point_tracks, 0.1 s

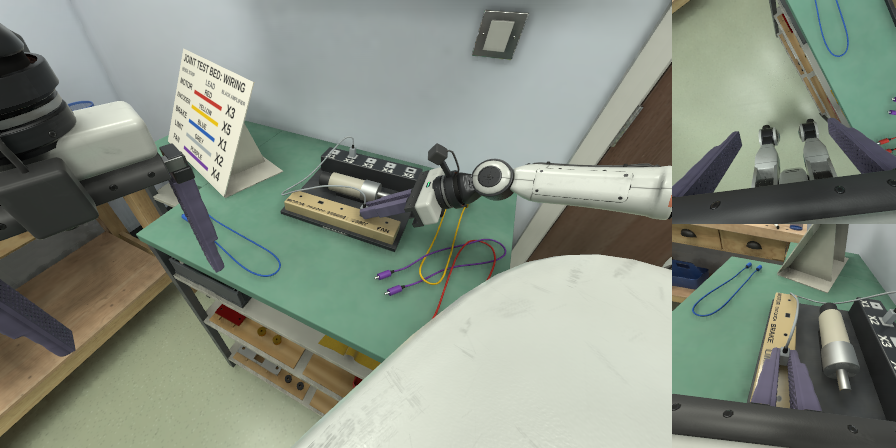R 73 -31 648, -75 16 64, 42 -63 65, 13. L -188 68 281, 0 72 69, 76 -45 47, 128. Base. Head -40 44. Camera 489, 0 -72 -69
0: (416.8, 197.7, 0.570)
1: (364.8, 213.7, 0.637)
2: (369.9, 205.0, 0.658)
10: (63.4, 196.5, 0.198)
11: (215.9, 254.7, 0.316)
12: (51.6, 340.5, 0.247)
base: (0.000, 0.000, 0.000)
head: (-0.702, 0.766)

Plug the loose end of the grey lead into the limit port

0: (416.9, 197.7, 0.570)
1: (364.0, 216.0, 0.633)
2: (371.3, 203.5, 0.663)
10: (63.9, 196.4, 0.198)
11: (216.0, 254.7, 0.316)
12: (51.9, 340.3, 0.247)
